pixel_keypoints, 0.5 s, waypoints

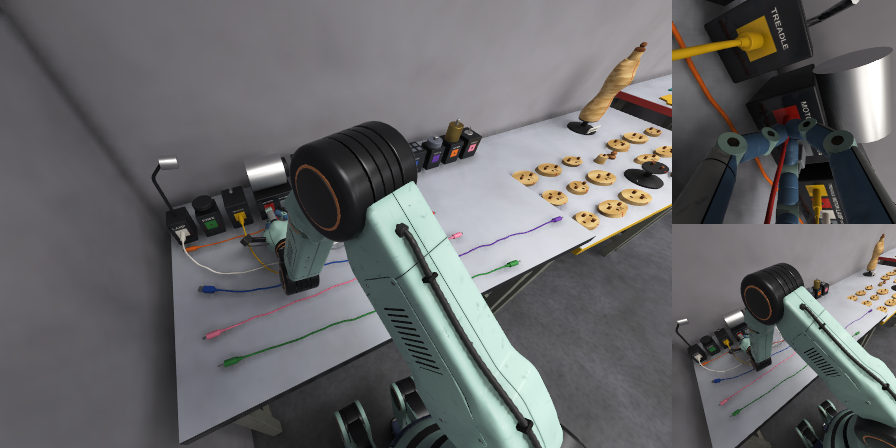R -183 -25 753, -41 -54 74, 65 -74 -19, 3, tips 0 -4 146, 10 4 148, -9 11 147. Base. Camera 593, 0 -67 -75

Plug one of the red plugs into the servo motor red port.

R447522500434492501440479499t500491502i496500498m507477495 B500500500
